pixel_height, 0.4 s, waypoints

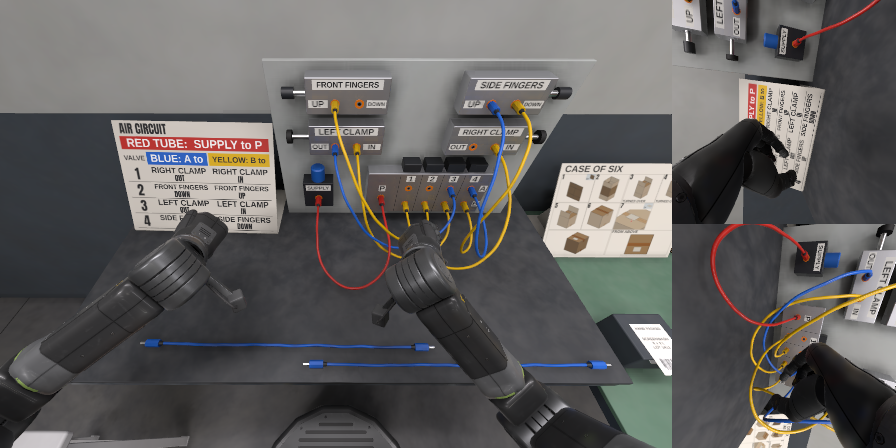R 206 468 334, 74 62 27, -41 9 91, 11, tips 15 29 124, 15 65 125, 7 44 74, -10 40 66, -21 39 60. L -280 454 348, -60 73 33, -38 10 -92, 11, tips 15 -29 124, 15 -65 126, 6 -44 75, -10 -40 66, -21 -40 59. Base. Head 0 48. Camera 619, 0 74 67, 100 0 0

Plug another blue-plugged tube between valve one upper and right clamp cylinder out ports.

R430276100515549516499t500500500i499500500m500500500r500500499l500500500 L171275100496457506501t500500500i500500500m500500500r500501500l500500500 B500500500
